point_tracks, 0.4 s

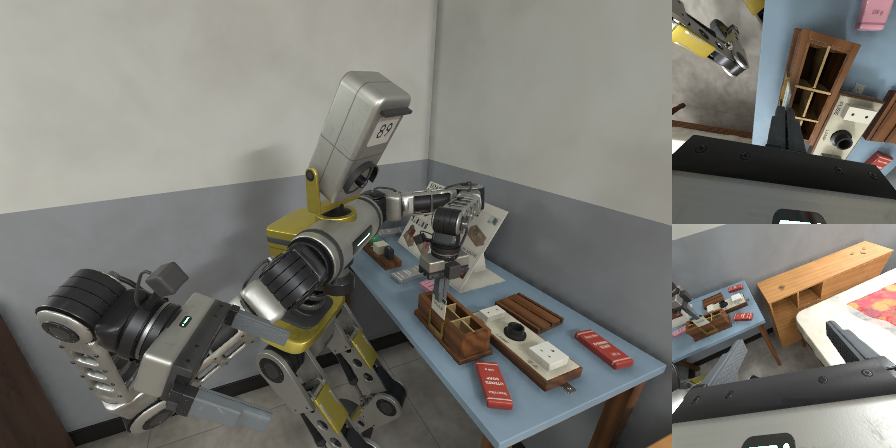R -76 168 359, 91 39 13, 0 32 -95, 110. L 270 186 805, 5 92 38, 95 -16 26, 1. Base. Camera 628, -5 -92 -38
0: (166.6, 333.2, 0.343)
1: (278.7, 332.4, 0.421)
2: (255.4, 421.6, 0.297)
10: (443.5, 253.8, 0.760)
11: (443.1, 294.2, 0.808)
12: (436.2, 296.0, 0.802)
base: (0.000, 0.000, 0.000)

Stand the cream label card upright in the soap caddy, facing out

0: (166.3, 333.1, 0.343)
1: (278.4, 332.4, 0.421)
2: (255.0, 421.4, 0.298)
10: (443.1, 259.9, 0.767)
11: (442.7, 299.6, 0.815)
12: (436.0, 301.4, 0.810)
